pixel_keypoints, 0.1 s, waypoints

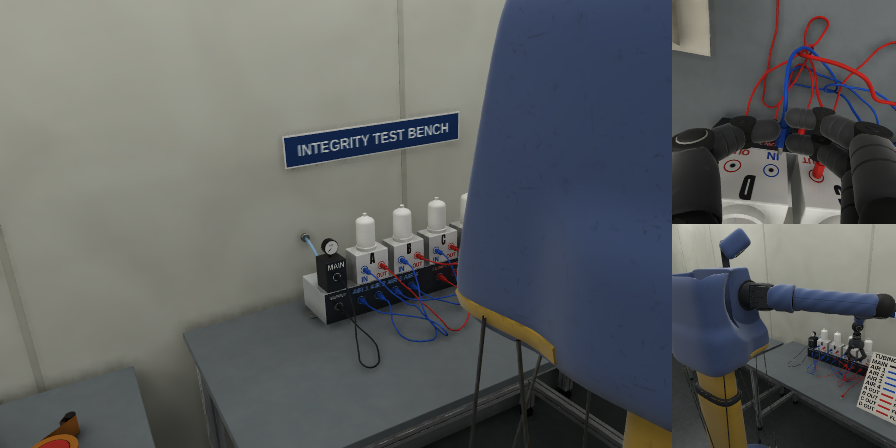R 468 61 1681, 3 94 35, -84 21 -51, 4, tips 0 -15 158, 15 10 159, -15 13 159. Base. Camera 799, -6 -94 -32

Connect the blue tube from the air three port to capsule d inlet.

R644478521643531519640532523t500517489i500486492m500486492 B500500500
